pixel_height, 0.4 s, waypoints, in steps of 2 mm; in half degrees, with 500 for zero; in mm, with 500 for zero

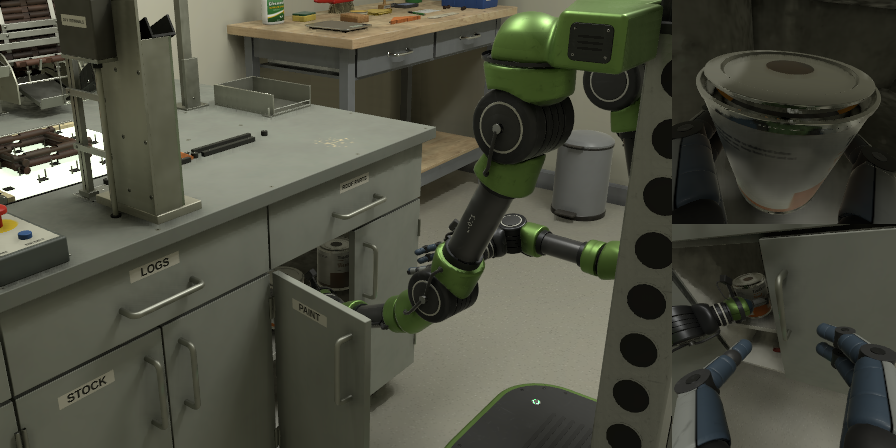R 194 778 1665, -89 34 30, 32 0 95, 71, tips 0 -45 145, 12 44 147, -12 44 147. L -142 869 1669, -82 16 55, 56 0 83, 96, tips 0 57 146, 12 -55 147, -12 -56 147. Camera 1310, 0 38 93, 100 0 0

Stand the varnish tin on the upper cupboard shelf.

R417262266500500500500t500500500i500500500m500500500 L273300210499499499485t500464498i500532498m500533498
